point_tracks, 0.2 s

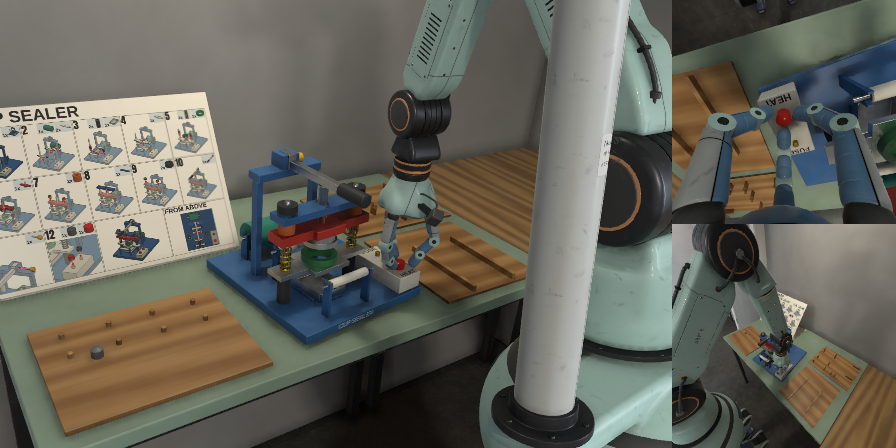R 109 56 1073, -7 90 43, -99 -13 11, 27, tips 0 -22 147, 19 11 146, -18 11 146. Base. Camera 571, 7 -90 -43
0: (407.7, 190.9, 1.022)
1: (412.9, 258.1, 1.071)
2: (385.3, 254.3, 1.076)
3: (0.000, -0.022, 0.147)
4: (0.019, 0.011, 0.146)
5: (-0.018, 0.011, 0.146)
base: (0.000, 0.000, 0.000)

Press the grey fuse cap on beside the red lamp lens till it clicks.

0: (409.9, 178.4, 1.012)
1: (414.9, 246.7, 1.061)
2: (387.2, 243.0, 1.066)
4: (0.018, 0.010, 0.146)
5: (-0.018, 0.010, 0.146)
